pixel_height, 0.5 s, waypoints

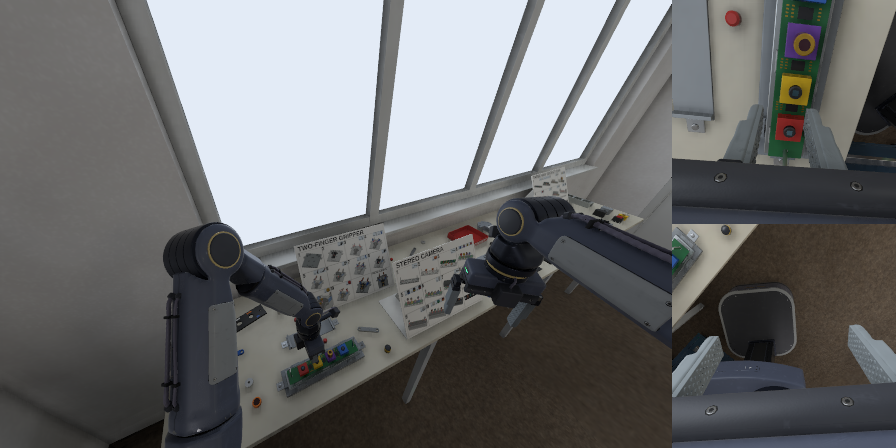R 292 402 280, 0 100 0, 97 0 -24, 110. L -78 736 370, 0 100 0, 46 0 -89, 35. Base. Camera 830, 0 55 83, 100 0 0

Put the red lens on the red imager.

R479312428 L258324121500435500500 B500500500
